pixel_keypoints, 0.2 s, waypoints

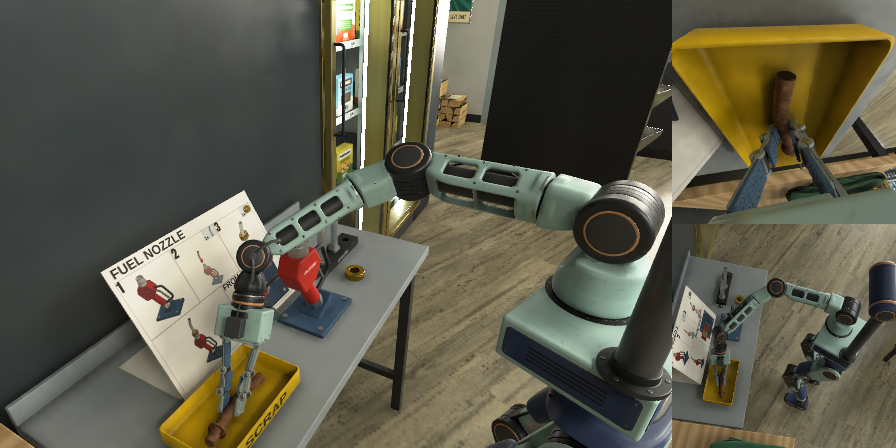R -199 340 830, -14 99 -8, 97 12 -23, 20. Camera 720, 0 -88 -47

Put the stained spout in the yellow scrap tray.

R406669500381758504411768496
